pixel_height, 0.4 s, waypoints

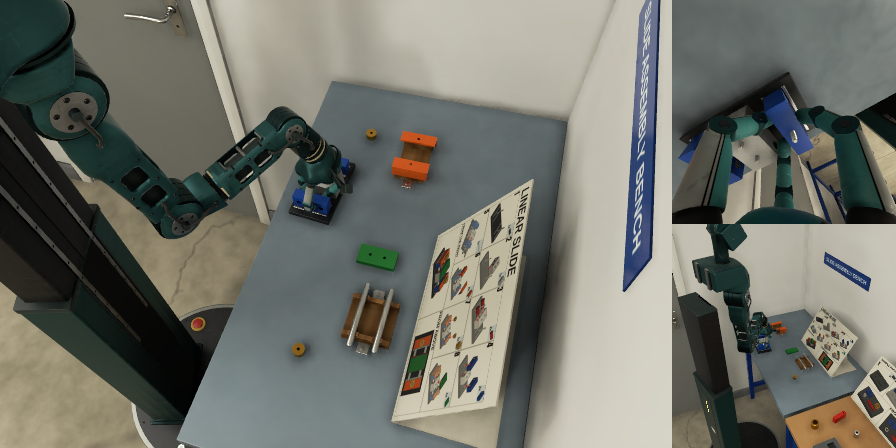R -115 1082 768, -15 99 -5, -97 -15 -17, 35, tips 0 -20 152, 21 12 152, -29 16 155. Base. Camera 1128, -5 84 54, 100 6 0

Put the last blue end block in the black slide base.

R314194048501500499483t500506497i490494496m500500500 B500500500
